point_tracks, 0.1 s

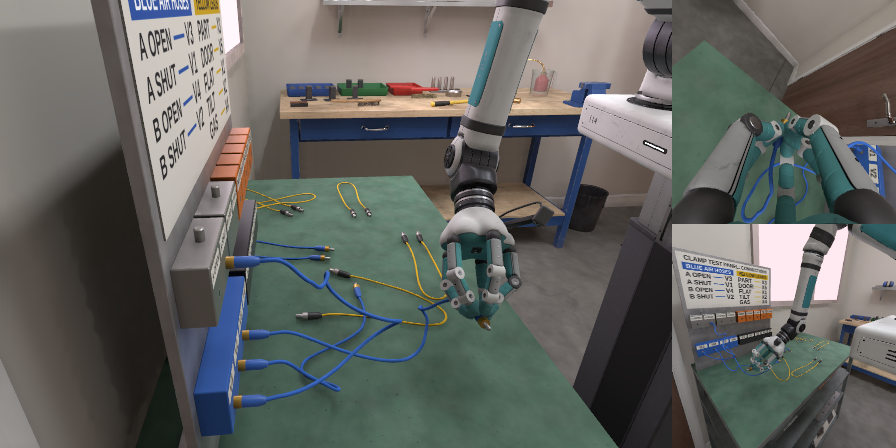R 199 117 597, -9 88 -46, -99 -3 13, 4, tips 0 -9 143, 8 -3 142, 3 6 142, -4 13 145, -10 -8 145. Base. Camera 520, 1 -90 -45
0: (474.7, 230.4, 0.652)
1: (488.5, 308.6, 0.595)
2: (470.8, 307.5, 0.598)
3: (0.000, -0.009, 0.143)
4: (0.008, -0.003, 0.142)
5: (0.003, 0.006, 0.142)
6: (-0.004, 0.013, 0.145)
7: (-0.010, -0.008, 0.145)
base: (0.000, 0.000, 0.000)

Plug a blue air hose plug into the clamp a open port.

0: (484.7, 222.5, 0.635)
1: (487.4, 302.4, 0.580)
2: (459.4, 296.5, 0.590)
3: (0.000, 0.009, 0.130)
4: (-0.018, 0.006, 0.120)
5: (-0.012, -0.016, 0.120)
6: (0.012, -0.016, 0.119)
7: (0.020, 0.008, 0.118)
